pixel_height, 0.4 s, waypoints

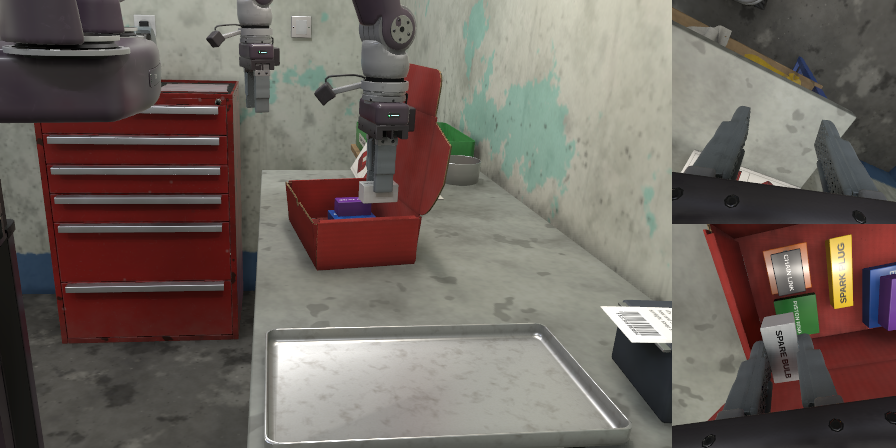R 74 237 911, 0 100 -1, -24 1 97, 26. L -159 178 1292, 1 100 1, -38 0 92, 60. Base. Camera 358, 1 32 95, 100 -3 0

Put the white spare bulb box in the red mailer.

R377179119501500500474 L256103181500500500500 B500500500
